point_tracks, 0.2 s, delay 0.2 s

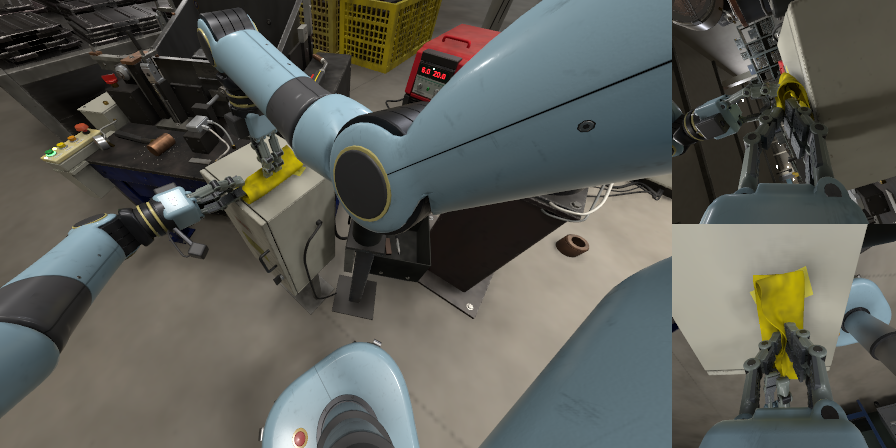R -149 -125 507, 0 59 81, 74 54 -39, 3. L -204 -86 476, 72 -48 49, -33 38 86, 2. Camera 1194, 0 -58 -82
0: (253.3, 116.3, 0.409)
1: (266.0, 165.7, 0.511)
2: (272.3, 170.1, 0.502)
10: (178.3, 208.1, 0.416)
11: (238.9, 185.5, 0.485)
12: (238.5, 179.8, 0.466)

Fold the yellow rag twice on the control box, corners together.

0: (252.8, 116.1, 0.409)
1: (265.8, 165.7, 0.511)
2: (271.4, 169.7, 0.503)
10: (177.8, 208.2, 0.417)
11: (238.3, 185.2, 0.485)
12: (237.9, 180.0, 0.467)
